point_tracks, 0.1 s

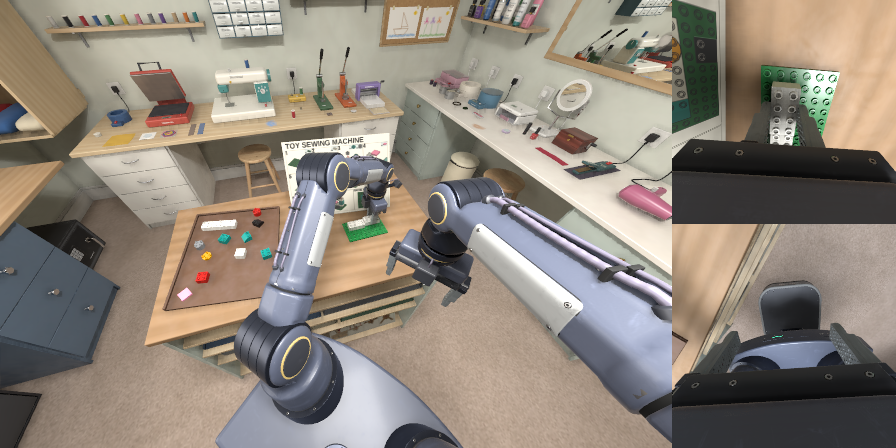R 168 123 462, 0 66 75, 82 43 -38, 110. L 142 -25 891, 0 66 75, 29 72 -63, 30. Base. Camera 691, 0 -66 -75
0: (436.0, 249.3, 0.372)
1: (387.6, 266.8, 0.487)
2: (448.2, 300.1, 0.438)
10: (374.5, 193.7, 0.801)
11: (373.1, 221.2, 0.875)
12: (368.2, 212.3, 0.907)
base: (0.000, 0.000, 0.000)

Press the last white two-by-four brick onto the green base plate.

0: (436.0, 249.4, 0.372)
1: (387.6, 266.9, 0.487)
2: (448.3, 300.1, 0.438)
10: (374.1, 194.7, 0.805)
11: (371.3, 219.3, 0.888)
12: (369.2, 215.7, 0.901)
